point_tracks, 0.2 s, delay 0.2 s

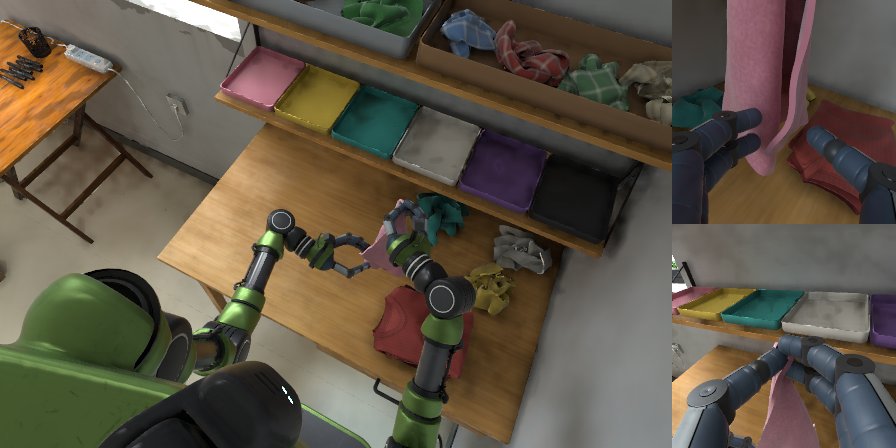R 152 -33 955, 4 -74 67, 100 5 -1, 0, tips 0 -6 145, 12 4 146, -12 5 147. L 73 86 1151, 96 8 27, 7 86 -50, 36, tips 0 27 145, 12 -26 147, -12 -26 147. Base. Camera 2017, 1 -50 -86
0: (407.8, 250.4, 0.875)
1: (399.3, 207.7, 0.955)
2: (408.3, 208.1, 0.955)
3: (0.000, -0.006, 0.145)
4: (0.012, 0.004, 0.146)
5: (-0.012, 0.005, 0.147)
10: (318.8, 252.5, 1.120)
11: (363.5, 264.8, 1.137)
12: (361.4, 245.9, 1.166)
13: (0.000, 0.027, 0.145)
14: (0.012, -0.026, 0.147)
15: (-0.012, -0.026, 0.147)
base: (0.000, 0.000, 0.000)

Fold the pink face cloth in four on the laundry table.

0: (407.7, 250.4, 0.875)
1: (399.2, 207.7, 0.955)
2: (408.4, 208.1, 0.955)
3: (0.000, 0.013, 0.135)
4: (0.012, -0.010, 0.139)
5: (-0.012, -0.010, 0.139)
10: (318.8, 252.5, 1.119)
11: (363.2, 262.3, 1.141)
12: (361.7, 248.4, 1.162)
13: (0.000, 0.019, 0.145)
14: (0.012, -0.018, 0.147)
15: (-0.012, -0.018, 0.147)
